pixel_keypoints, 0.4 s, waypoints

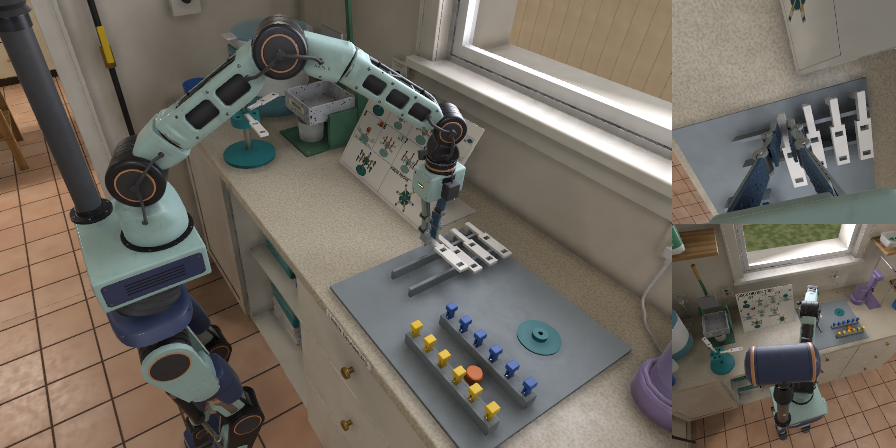R 220 21 1096, 1 77 63, 86 -33 39, 13. Base. Camera 793, 0 -78 -63

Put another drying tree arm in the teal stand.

R595407470586477473591472470 B500500500
